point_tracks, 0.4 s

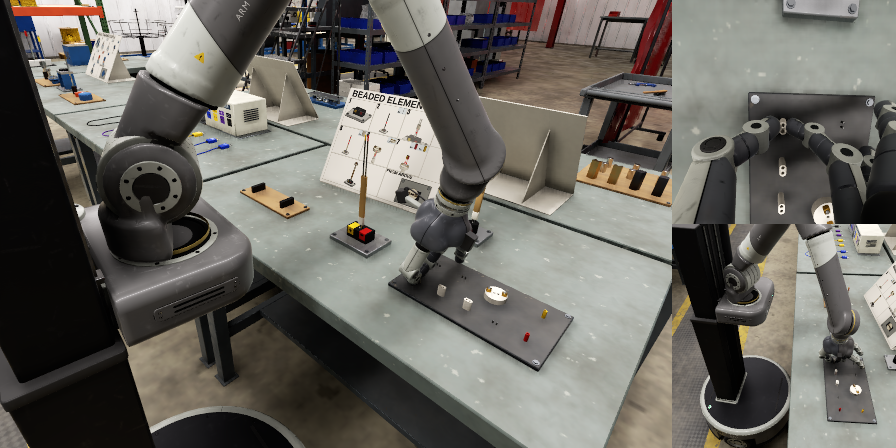R 166 95 787, -16 72 68, 72 -39 58, 4, tips 0 -16 175, 30 107 170, 0 11 178, -30 107 170. Camera 504, 2 -87 -50
0: (438.5, 228.0, 0.706)
1: (414.7, 273.6, 0.780)
2: (422.0, 268.0, 0.794)
3: (0.000, -0.016, 0.175)
4: (0.030, 0.107, 0.170)
5: (0.000, 0.011, 0.178)
6: (-0.030, 0.107, 0.170)

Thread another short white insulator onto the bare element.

0: (440.5, 215.7, 0.693)
1: (416.8, 262.7, 0.769)
2: (422.8, 258.2, 0.781)
3: (0.000, -0.012, 0.174)
4: (0.030, 0.099, 0.175)
5: (0.000, 0.004, 0.175)
6: (-0.030, 0.097, 0.175)
